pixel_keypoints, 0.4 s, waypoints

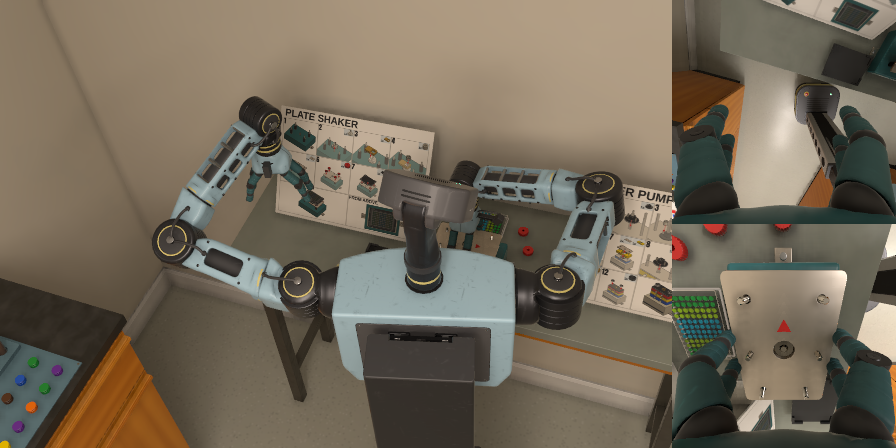R 317 46 1981, 13 66 74, -37 73 -58, 98, tips 18 -57 132, 19 57 132, -19 57 132, -19 -57 132. L -127 -74 1819, 12 66 74, 98 1 -18, 112, tips 19 66 131, 19 -66 131, -19 -66 131, -19 66 131. Base. Camera 1638, -12 -65 -75

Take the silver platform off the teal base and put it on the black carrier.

R627466489633493488622540492t500523502i500463500m500463500r500536501 L433392500471450500415449500 B500500500
